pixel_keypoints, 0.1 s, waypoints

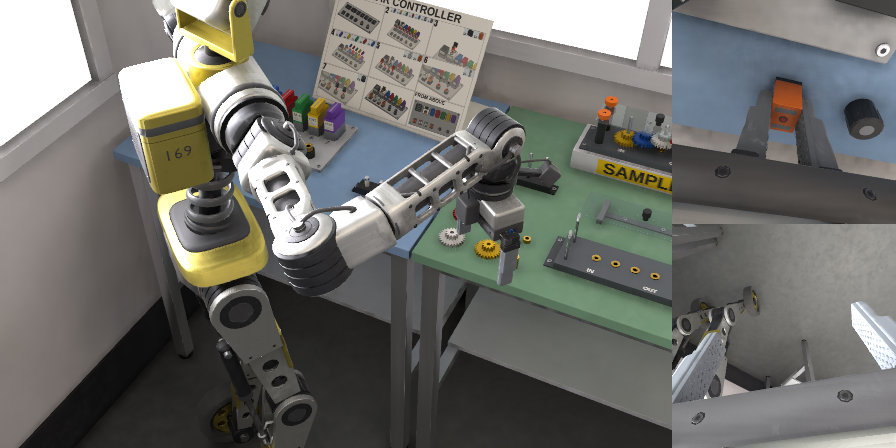R 219 39 1266, 4 75 67, 38 60 -70, 110. L -381 -301 2172, -15 66 73, -48 60 -64, 21. Base. Camera 1232, -4 -75 -67

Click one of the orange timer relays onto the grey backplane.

L351266500348325502352319496 B500500500
